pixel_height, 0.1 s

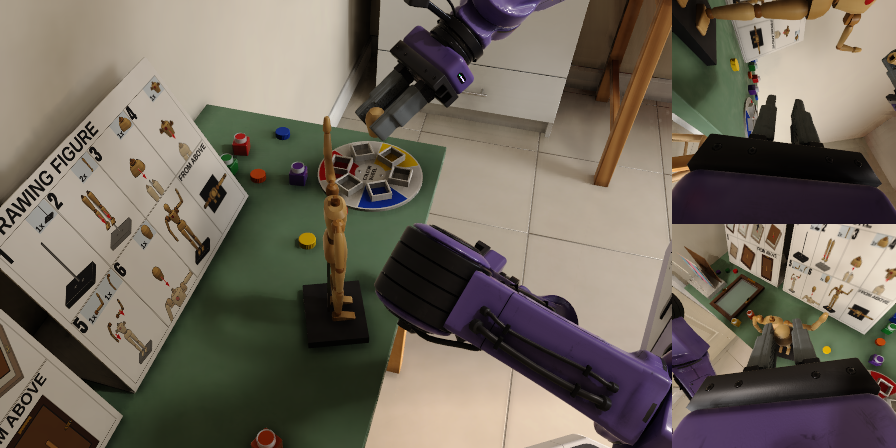R 51 487 674, -72 57 -40, -49 0 87, 25. L 125 704 666, -78 -13 61, 25 -96 11, 24. Base. Camera 807, 0 71 71, 100 0 0

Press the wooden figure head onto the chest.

R374119320500500500490 L417243103500500500500 B500500500
